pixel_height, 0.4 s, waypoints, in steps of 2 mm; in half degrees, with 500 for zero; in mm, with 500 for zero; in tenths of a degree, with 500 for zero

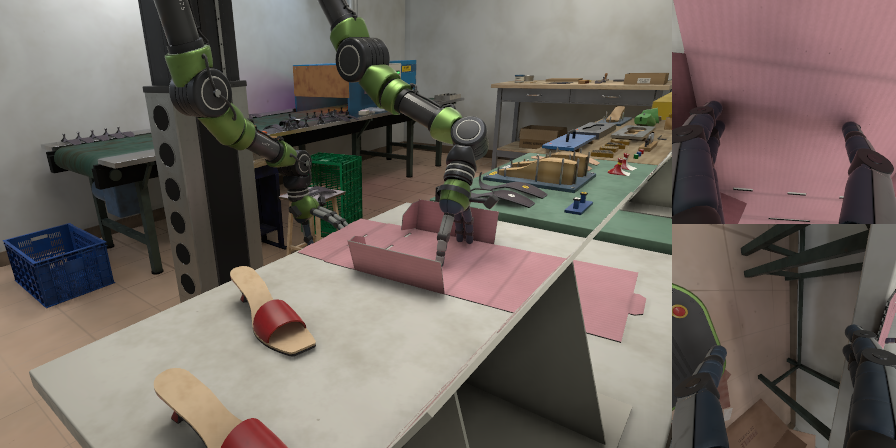R -37 477 1184, 57 71 -42, 57 -71 -41, 126, tips 0 -75 145, 12 74 147, -12 74 147. L 238 397 919, 0 100 0, -56 0 -83, 126, tips 0 75 145, 12 -74 146, -12 -74 147. Base. Camera 1213, -1 34 94, 100 4 0

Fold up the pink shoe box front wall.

R331241367500499501500i500500500m500500500 L451249405500500501491t500498501i500502501m500503501 B500500500
